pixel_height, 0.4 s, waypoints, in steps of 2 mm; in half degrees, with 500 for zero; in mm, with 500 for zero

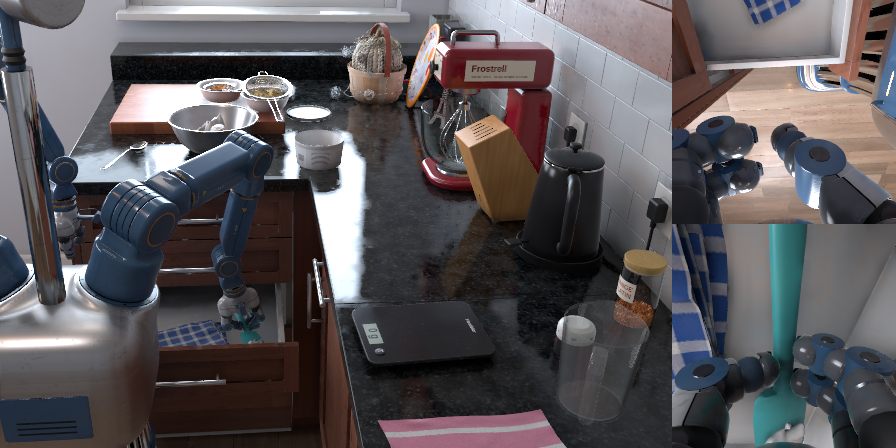R -216 1137 1714, 16 97 17, 91 -21 36, 8, tips 0 -15 107, 15 16 111, -15 16 110. L -623 883 1630, 0 100 0, 11 0 -99, 7, tips 0 2 115, 15 -28 96, -15 -28 95. Camera 1664, 1 44 90, 100 -3 0

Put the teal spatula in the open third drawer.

R251327256500521499492t500505497i500492493m500494496 L069250390500500500501t500500500i500500500m500501500
